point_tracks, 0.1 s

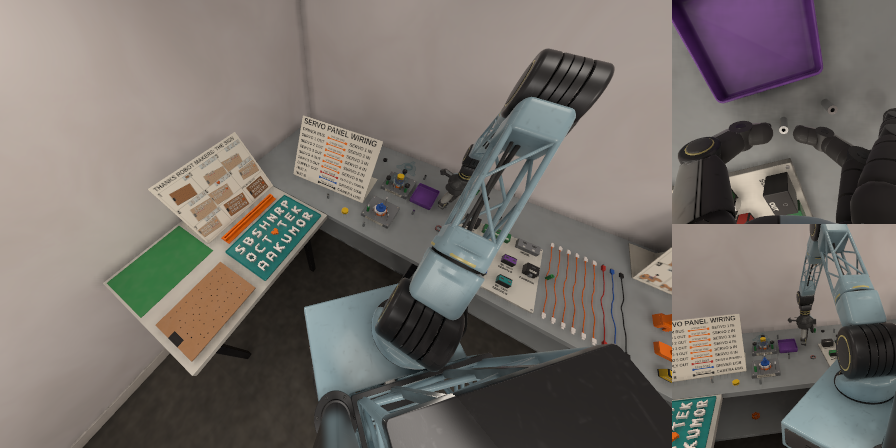R 540 -101 1085, 0 55 83, 81 -49 33, 24, tips 0 -26 158, 30 125 157, 0 21 160, -30 125 157. Base. Camera 872, 0 -56 -83
0: (457.7, 185.0, 0.985)
1: (443.5, 204.3, 1.077)
2: (449.3, 200.1, 1.092)
3: (0.000, -0.026, 0.158)
4: (0.030, 0.125, 0.157)
5: (0.000, 0.021, 0.160)
6: (-0.030, 0.125, 0.157)
base: (0.000, 0.000, 0.000)

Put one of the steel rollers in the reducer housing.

0: (457.6, 185.1, 0.985)
1: (443.8, 204.1, 1.079)
2: (448.9, 200.5, 1.091)
3: (0.000, -0.023, 0.158)
4: (0.030, 0.124, 0.157)
5: (0.000, 0.017, 0.160)
6: (-0.030, 0.126, 0.157)
